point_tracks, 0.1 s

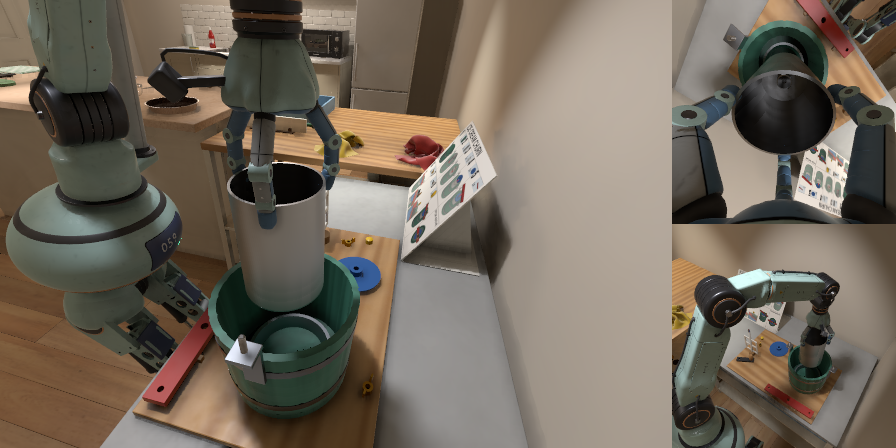R -65 -43 355, -4 83 56, 5 -56 83, 103, tips 0 -61 147, 52 30 148, -50 29 148. Base. Camera 1295, 4 -83 -56
0: (270.4, 70.8, 0.288)
1: (266.1, 213.8, 0.304)
2: (288.0, 164.3, 0.406)
3: (0.000, -0.061, 0.147)
4: (0.052, 0.030, 0.148)
5: (-0.050, 0.029, 0.148)
base: (0.000, 0.000, 0.000)

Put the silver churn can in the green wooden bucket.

0: (271.2, 77.4, 0.292)
1: (268.2, 214.3, 0.313)
2: (287.2, 170.9, 0.403)
3: (0.000, -0.040, 0.146)
4: (0.025, 0.013, 0.145)
5: (-0.024, 0.016, 0.145)
